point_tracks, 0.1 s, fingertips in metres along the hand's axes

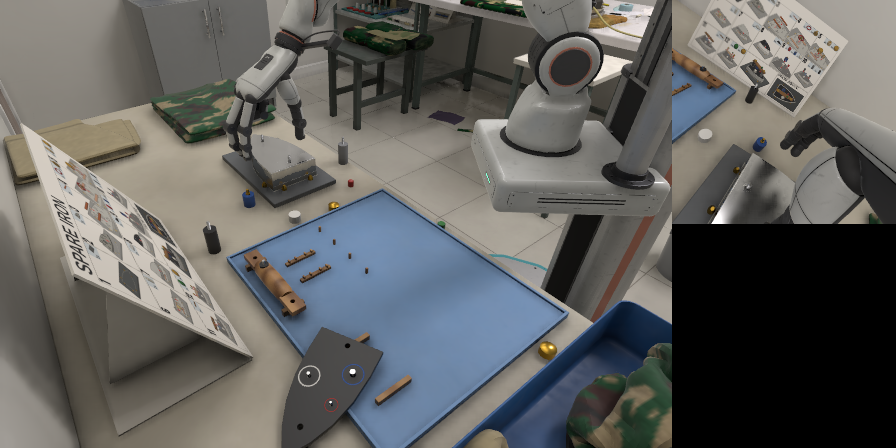R -141 -184 968, 5 82 57, -81 37 -46, 118, tips 21 -4 176, 34 136 178, 8 136 178, -14 57 94, -30 55 85. Base. Camera 551, -2 -79 -61
0: (263.9, 86.3, 0.899)
1: (298.0, 131.6, 1.000)
2: (243.6, 149.2, 0.936)
3 thumb: (0.021, -0.004, 0.176)
4 index: (0.034, 0.136, 0.178)
5 middle: (0.008, 0.136, 0.178)
6 ring: (-0.014, 0.057, 0.094)
7 little: (-0.030, 0.055, 0.085)
base: (0.000, 0.000, 0.000)

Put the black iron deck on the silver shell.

0: (263.6, 86.9, 0.897)
1: (297.9, 132.1, 0.998)
2: (243.3, 150.0, 0.934)
7 little: (-0.030, 0.056, 0.084)
base: (0.000, 0.014, 0.000)
